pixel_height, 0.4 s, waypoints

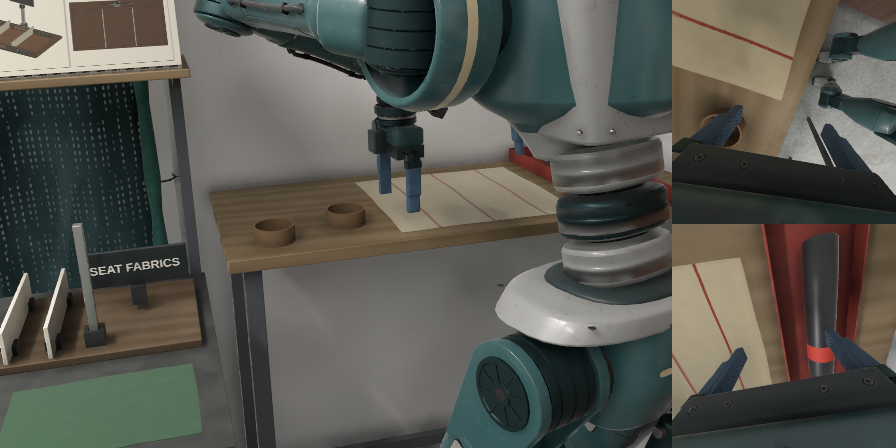R 411 345 1470, 14 99 3, 94 -14 31, 110. L 89 356 1169, 1 100 -1, 31 -1 -95, 110. Base. Camera 427, -1 33 95, 100 4 0

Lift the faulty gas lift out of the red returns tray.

R544140082500500500500 L397194070500500500500 B506475455
